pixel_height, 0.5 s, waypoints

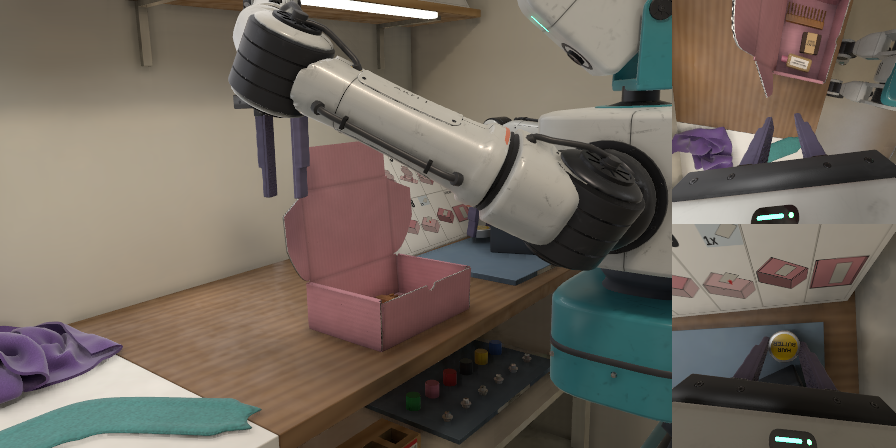R 356 339 1524, -11 98 18, 83 0 55, 54. L -80 125 889, 0 100 0, 91 0 -41, 39. Base. Camera 380, -1 20 98, 100 4 0

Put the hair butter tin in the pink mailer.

R455234063499498500495 L284188256 B500500500
